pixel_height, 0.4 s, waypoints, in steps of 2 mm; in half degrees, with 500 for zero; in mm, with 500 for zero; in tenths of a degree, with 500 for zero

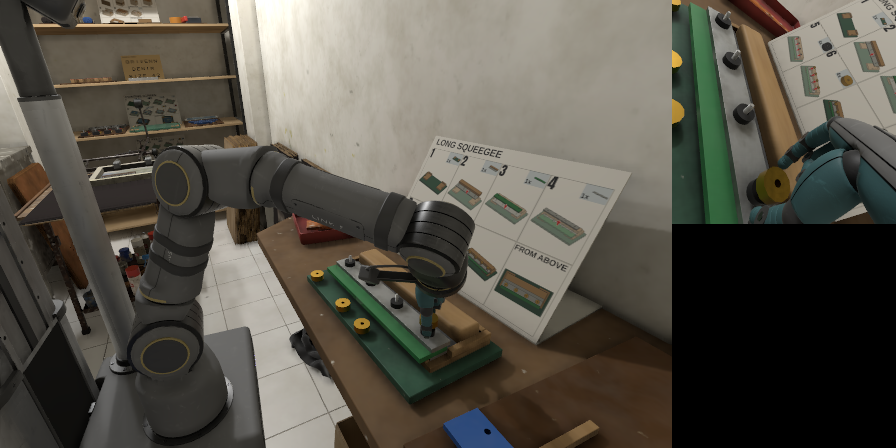R 125 353 431, 1 100 0, 38 -1 92, 27, tips 13 12 104, 13 66 105, 6 37 59. Base. Camera 1280, -2 40 91, 100 5 0

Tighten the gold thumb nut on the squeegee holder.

R424312464500500500501t500500500i500500500m500500502 B500500500
